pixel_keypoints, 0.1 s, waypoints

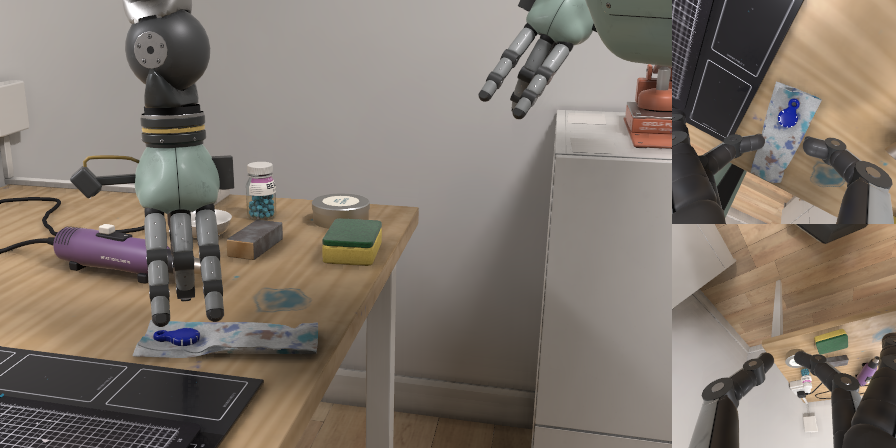R 244 -162 1054, -32 83 47, -50 27 -82, 23, tips 0 -21 145, 23 102 129, 0 19 147, -23 103 129. L -149 66 806, 3 98 22, -21 -21 96, 39, tips 0 29 129, 23 -103 129, 0 -28 131, -23 -102 129. Camera 366, -1 -95 -31

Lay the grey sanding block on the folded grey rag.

R728181500691308498682315501t500500500i500500500m500500500r500500500 L345371503349538508357564506t500500500i500500500m500499500r500500500
